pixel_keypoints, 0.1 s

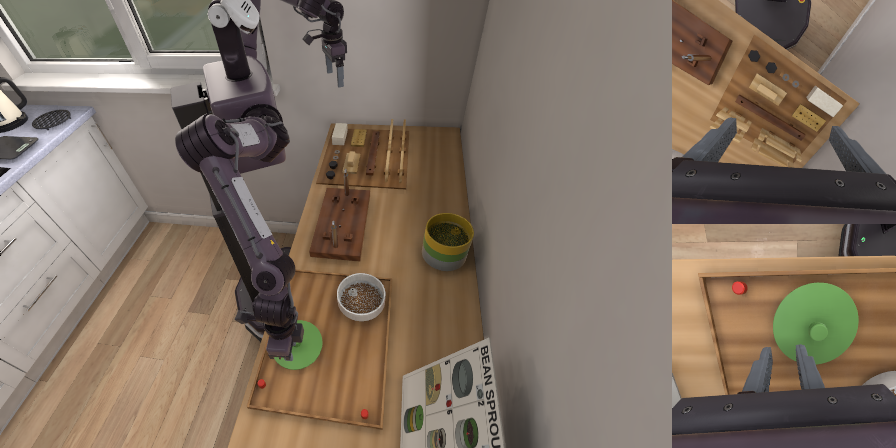R -115 311 894, 7 68 73, 9 -74 67, 27. L -4 -528 1288, 6 68 73, -33 -68 66, 110. Base. Camera 956, -7 -68 -73

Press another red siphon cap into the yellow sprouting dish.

R431667492438713493442686493 L496226500492268500504290500 B500500500
